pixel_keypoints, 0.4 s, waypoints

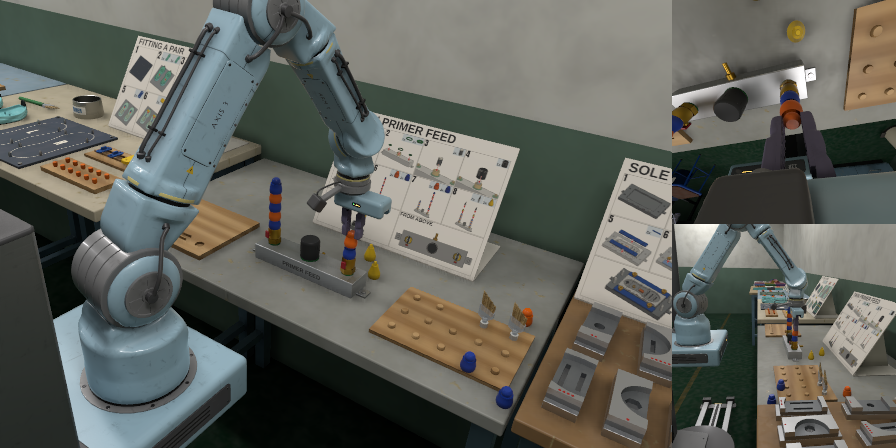R 25 10 1104, -6 88 48, 83 31 -46, 17. Base. Camera 662, 7 -88 -47

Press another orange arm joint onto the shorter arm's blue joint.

R516429504506509502518516506 B500500500
